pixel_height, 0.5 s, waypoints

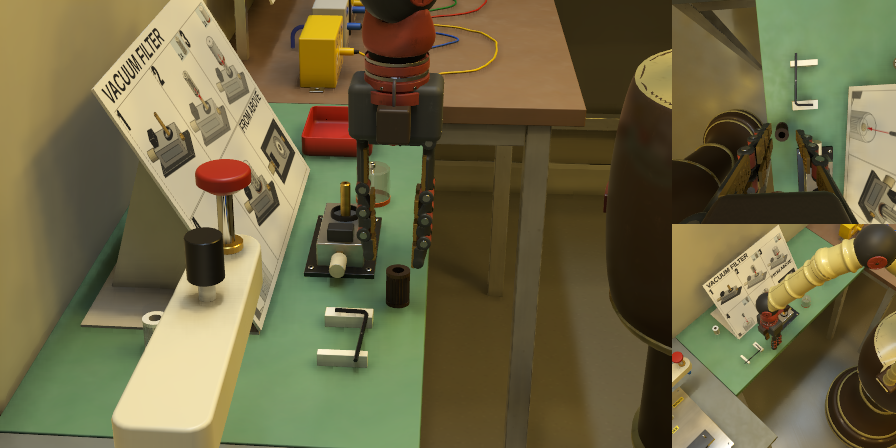R 55 537 1050, 0 100 0, -99 0 12, 38. Camera 616, 0 44 90, 100 1 0

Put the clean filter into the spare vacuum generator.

R271258099511536502505
